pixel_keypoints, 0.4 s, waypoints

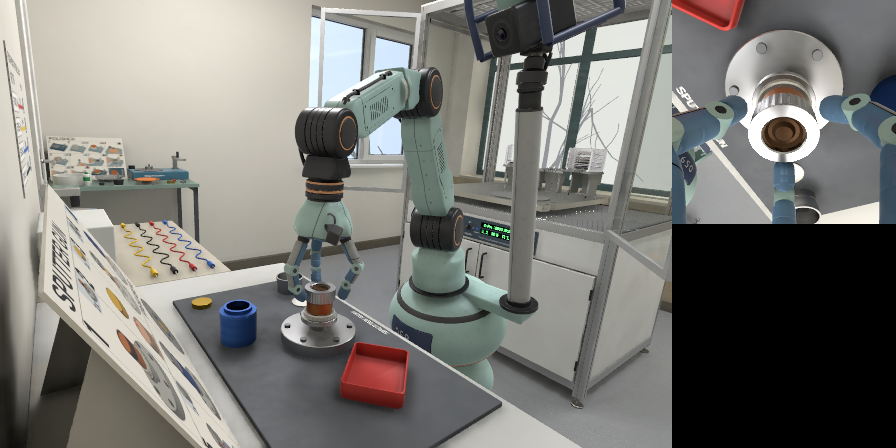R -26 105 651, -5 97 24, -95 -12 29, 60, tips 0 -39 147, 33 19 147, -33 19 146. Base. Camera 351, 5 -97 -23

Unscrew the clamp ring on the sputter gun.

R486488501492606466475580533t500500500i500500500m500500500 B499500500
